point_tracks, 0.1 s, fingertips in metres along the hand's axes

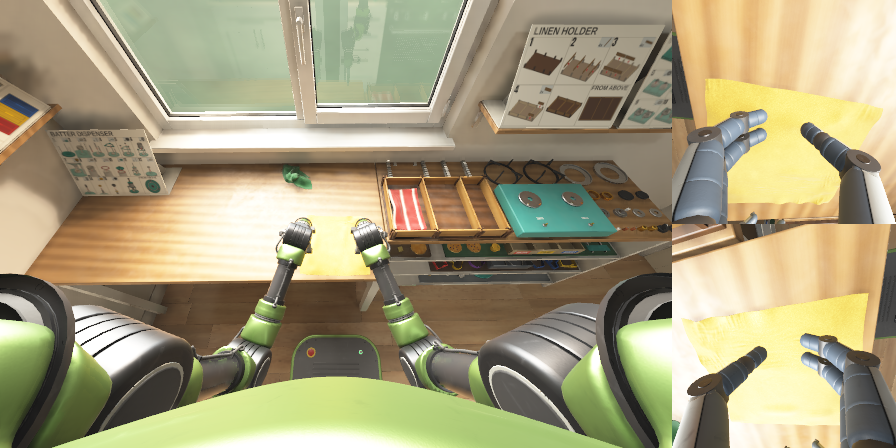R 97 78 902, -2 45 89, -8 89 -45, 36, tips 0 -28 146, 12 26 146, -12 26 147. L -114 75 900, 2 45 90, -6 -89 45, 36, tips 0 27 145, 12 -26 146, -12 -26 146. Base. Head 0 58. Camera 1651, 0 -53 -85
0: (362.9, 229.9, 0.794)
1: (359.2, 236.0, 0.914)
2: (358.8, 249.0, 0.889)
3 thumb: (0.000, -0.028, 0.146)
4 index: (0.012, 0.026, 0.146)
5 middle: (-0.012, 0.026, 0.147)
10: (302.2, 229.2, 0.793)
11: (306.6, 235.3, 0.913)
12: (306.6, 248.4, 0.888)
13 thumb: (0.000, 0.027, 0.145)
14 index: (0.012, -0.026, 0.146)
15 middle: (-0.012, -0.026, 0.146)
base: (0.000, 0.000, 0.000)
head: (-0.001, 1.013)

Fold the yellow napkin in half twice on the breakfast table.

0: (363.1, 239.4, 0.794)
1: (359.7, 241.9, 0.916)
2: (359.7, 255.4, 0.895)
4 index: (0.012, 0.026, 0.147)
10: (304.7, 238.9, 0.795)
11: (308.3, 241.4, 0.917)
12: (308.1, 254.9, 0.896)
13 thumb: (0.000, 0.028, 0.146)
14 index: (0.012, -0.028, 0.146)
15 middle: (-0.012, -0.027, 0.147)
